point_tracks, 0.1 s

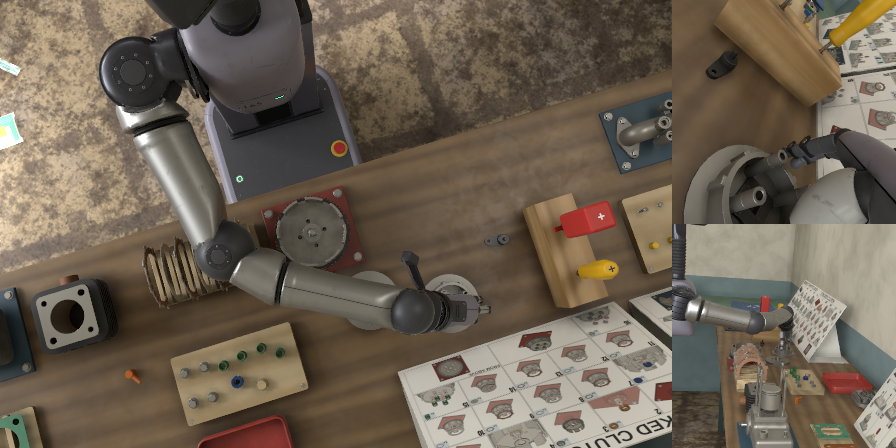R 210 143 1079, 0 11 99, 100 4 0, 81, tips 13 -11 103, 20 89 104, 5 90 105, -8 34 55. Base. Camera 1122, 0 -11 -99
0: (466.5, 304.0, 0.960)
1: (423.9, 301.2, 1.079)
2: (479.9, 303.7, 1.079)
3: (0.013, -0.011, 0.103)
4: (0.020, 0.089, 0.104)
5: (0.005, 0.090, 0.105)
6: (-0.008, 0.034, 0.055)
base: (0.000, 0.000, 0.000)

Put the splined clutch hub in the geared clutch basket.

0: (465.8, 303.6, 0.965)
1: (423.6, 301.1, 1.085)
2: (479.3, 303.6, 1.084)
